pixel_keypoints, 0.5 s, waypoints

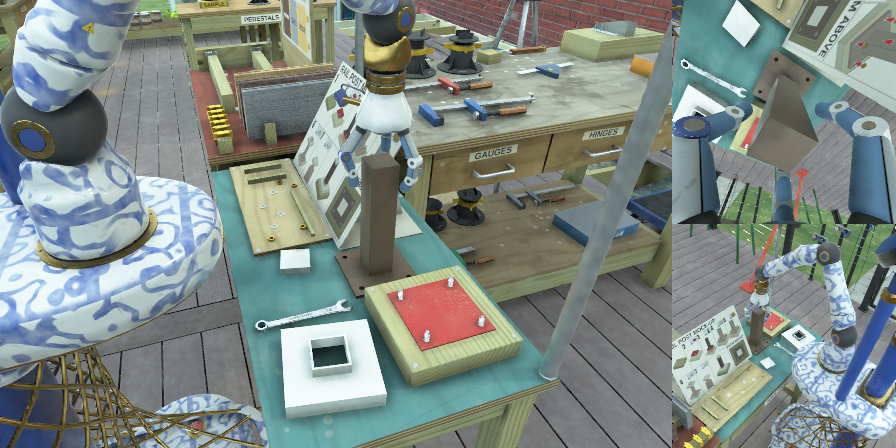R 77 -84 776, 1 82 57, 95 -19 25, 80, tips 0 -48 146, 41 24 147, -42 24 147. Base. Camera 1349, -2 -82 -57

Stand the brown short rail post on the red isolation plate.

R547324500527430506561420494t500520500i484491500m517491500
